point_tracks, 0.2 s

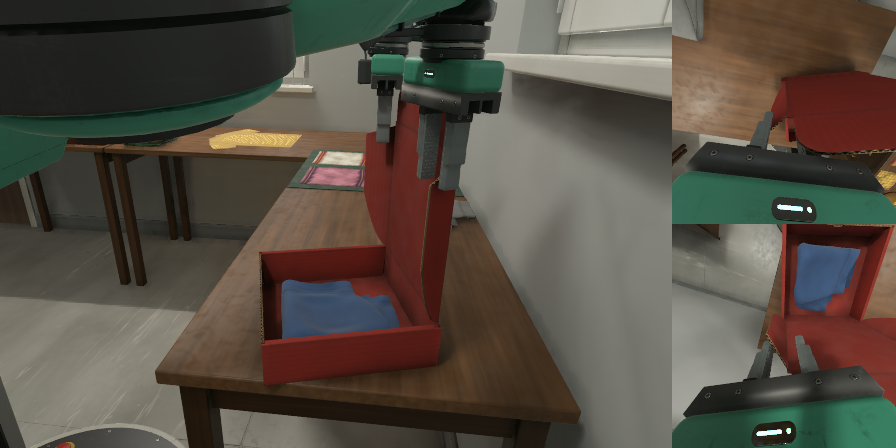R 115 -58 478, -2 92 39, -37 -37 85, 34. L 78 -152 704, -2 93 38, -9 38 -92, 34. Base. Camera 404, 2 -92 -39
0: (449.9, 58.6, 0.431)
1: (450.9, 178.9, 0.455)
2: (423.5, 166.0, 0.501)
10: (386.7, 54.1, 0.658)
11: (382.1, 134.5, 0.679)
12: (381.6, 128.8, 0.729)
base: (0.000, 0.000, 0.000)

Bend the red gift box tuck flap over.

0: (451.2, 58.4, 0.429)
1: (454.4, 179.2, 0.453)
2: (422.0, 166.2, 0.499)
10: (386.5, 53.5, 0.661)
11: (380.3, 133.7, 0.681)
12: (382.9, 127.9, 0.732)
